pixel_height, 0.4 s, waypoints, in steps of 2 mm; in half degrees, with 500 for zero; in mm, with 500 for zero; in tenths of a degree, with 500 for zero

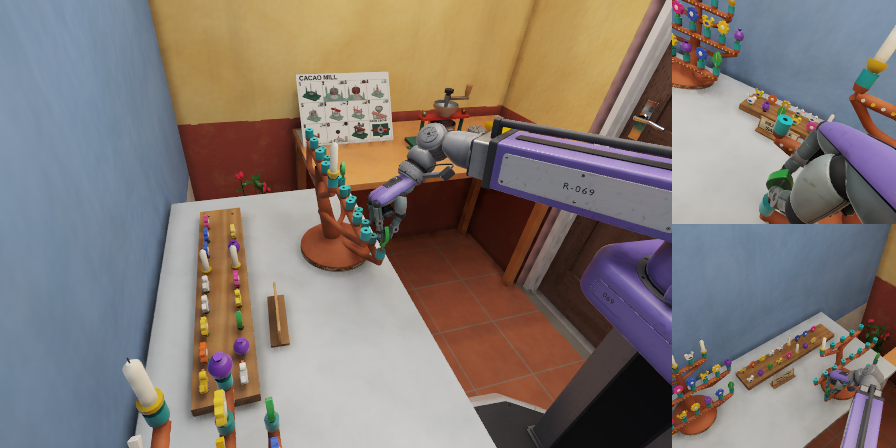R 129 496 632, 1 95 -32, -97 -7 -25, 0, tips 15 38 122, 17 58 122, 7 33 70, -8 28 64, -17 31 57. Base. Camera 1468, 2 60 80, 100 -4 0

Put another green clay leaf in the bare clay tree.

R384237481500500500501t502512495i501490497m500500500r500500499l501500501 B500500500
